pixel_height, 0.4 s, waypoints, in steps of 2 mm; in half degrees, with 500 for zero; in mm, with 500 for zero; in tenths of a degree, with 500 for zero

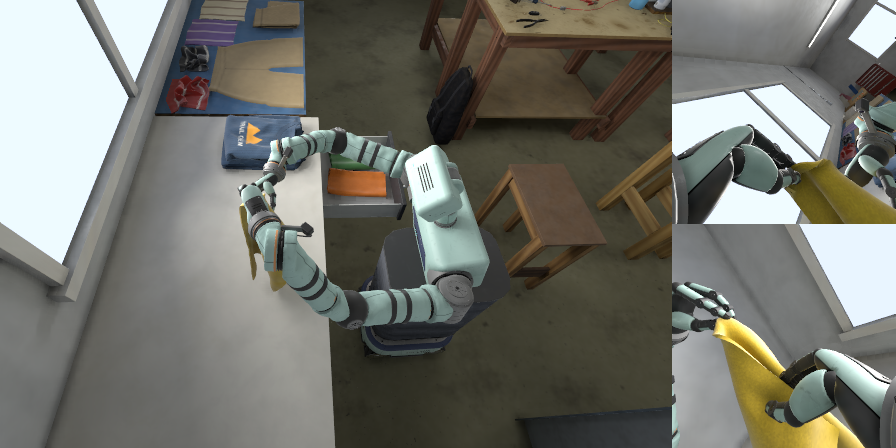R -139 746 499, 33 18 -93, -94 0 -34, 16, tips 13 25 104, 18 53 105, 4 54 105. L -158 626 456, -36 74 56, 40 67 -62, 0, tips 14 -32 105, 18 -43 106, 4 -39 105. Base. Camera 1932, 5 85 53, 100 -6 0

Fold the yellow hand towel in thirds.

R267215582500500500484t502517495i500488496m500493498 L248196653t504464479i497527485m501512493
